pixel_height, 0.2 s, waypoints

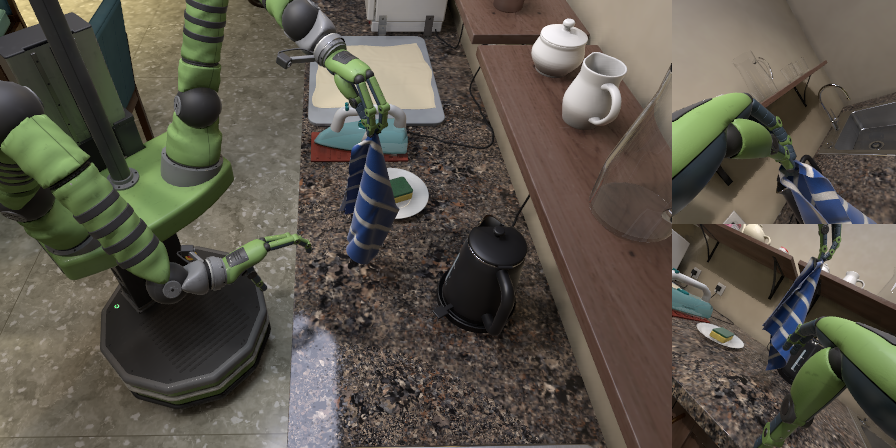R -107 859 619, 58 77 28, 69 -64 34, 118, tips 15 -28 141, 23 110 144, 6 110 144. L 69 574 731, 37 82 -44, -54 57 62, 0, tips 13 -36 146, 22 -45 142, 6 -48 142. Camera 991, 1 76 65, 100 -1 0

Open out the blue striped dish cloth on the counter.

R283266132t500500500i500500500m500500500 L370129418t504469495i497514493m500508496
